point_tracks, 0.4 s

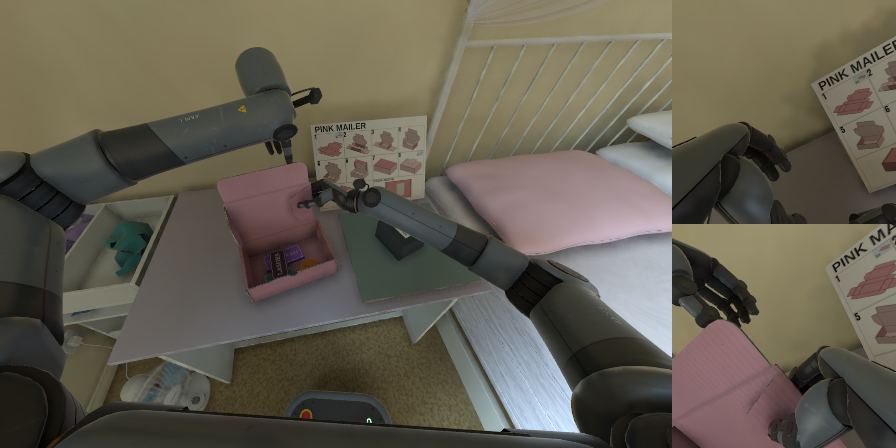R -98 -65 633, -93 37 1, -28 -71 65, 9, tips 17 34 123, 25 59 124, 6 60 124, -14 59 121. L -132 -185 585, 7 66 75, 38 67 -63, 47, tips 17 -15 123, 26 -78 124, 6 -79 124, -15 -78 121. Base. Head 3 48. Camera 1363, 0 -67 -74
0: (339.9, 184.3, 0.632)
1: (301.4, 203.5, 0.624)
2: (299.5, 196.9, 0.643)
3: (0.017, 0.034, 0.123)
4: (0.025, 0.059, 0.124)
5: (0.006, 0.060, 0.124)
6: (-0.014, 0.059, 0.121)
10: (271.6, 103.6, 0.495)
11: (287.8, 158.5, 0.564)
12: (281.6, 146.4, 0.606)
13: (0.017, -0.015, 0.123)
14: (0.026, -0.078, 0.124)
15: (0.006, -0.079, 0.124)
16: (-0.015, -0.078, 0.121)
base: (0.000, 0.000, 0.000)
head: (0.052, 0.839)

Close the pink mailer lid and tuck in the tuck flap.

0: (339.7, 184.3, 0.632)
1: (301.2, 203.5, 0.624)
2: (299.4, 197.0, 0.642)
6: (-0.014, 0.057, 0.120)
10: (272.2, 106.5, 0.496)
11: (288.4, 160.9, 0.565)
12: (282.2, 148.7, 0.607)
14: (0.027, -0.078, 0.124)
15: (0.006, -0.078, 0.124)
16: (-0.016, -0.079, 0.121)
head: (0.055, 0.838)
